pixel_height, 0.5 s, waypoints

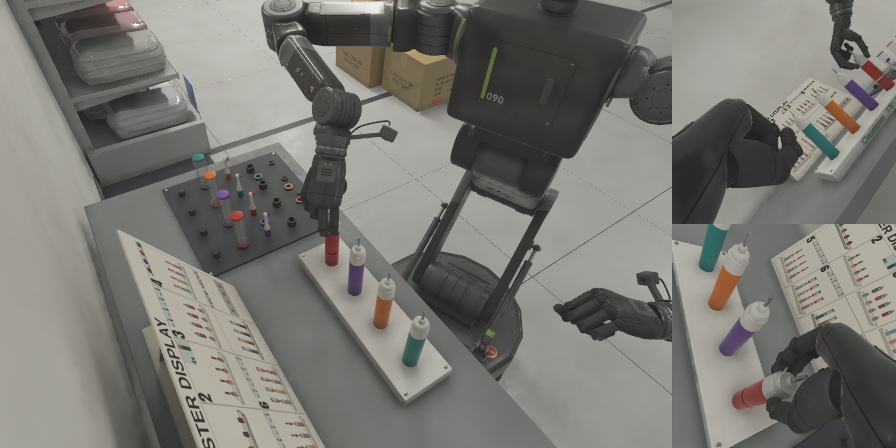R 3 605 589, 0 100 0, -20 0 -98, 22, tips 14 27 124, 25 64 125, 6 64 125, -9 41 58, -21 40 52. L 386 624 372, -79 61 -10, 62 77 -15, 0, tips 35 -65 102, 21 -42 64, 6 -40 64, -10 -38 59, -22 -37 55. Base. Camera 741, 1 72 70, 100 -2 0

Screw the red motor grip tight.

R331223137500597501485t503514497i498491497m500493497r499501499l500501499 L558326118500500500500t500500499m500500500r500500500l500500500 B500500500
